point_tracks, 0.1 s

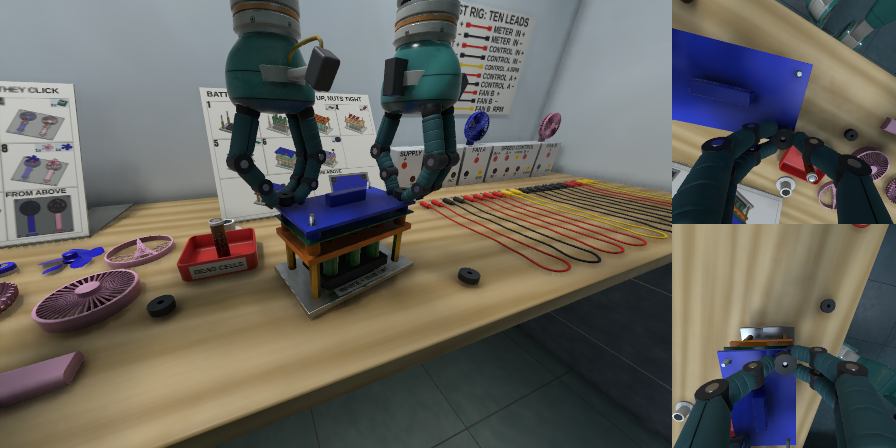R 89 -48 292, 0 91 42, 58 34 -74, 17, tips 0 -18 145, 12 16 146, -12 16 146. L -63 -39 272, -1 91 42, -72 29 -63, 14, tips 0 17 145, 12 -15 146, -12 -14 146. Head -6 25. Camera 202, 0 -91 -42
0: (417.3, 77.0, 0.241)
1: (392.2, 182.8, 0.306)
2: (415.0, 189.1, 0.278)
3: (0.000, -0.018, 0.145)
4: (0.012, 0.016, 0.146)
5: (-0.012, 0.016, 0.146)
10: (271.4, 73.5, 0.221)
11: (270.1, 193.9, 0.261)
12: (294.3, 188.3, 0.283)
13: (0.000, 0.017, 0.145)
14: (0.012, -0.015, 0.146)
15: (-0.012, -0.014, 0.146)
head: (-0.104, 0.436)

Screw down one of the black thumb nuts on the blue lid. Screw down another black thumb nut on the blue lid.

0: (417.7, 76.8, 0.240)
1: (397.7, 184.1, 0.299)
2: (409.3, 188.1, 0.282)
3: (0.000, -0.001, 0.138)
4: (0.012, 0.006, 0.142)
5: (-0.012, 0.005, 0.142)
10: (271.6, 73.4, 0.221)
11: (275.4, 192.6, 0.266)
12: (289.8, 189.2, 0.278)
13: (0.000, 0.000, 0.138)
14: (0.012, -0.004, 0.142)
15: (-0.012, -0.002, 0.141)
